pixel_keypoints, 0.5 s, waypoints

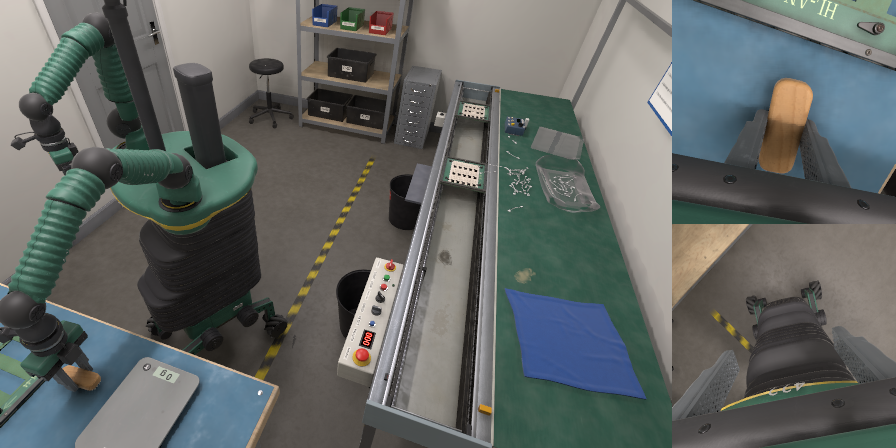R -808 -115 1170, -4 75 66, -67 -51 54, 100. L -600 356 874, -4 75 66, 25 -63 74, 35. Base. Camera 1011, 4 -75 -66

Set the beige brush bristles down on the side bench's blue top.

R225394499248457500236431499 L221686502257702515230752490 B501500499
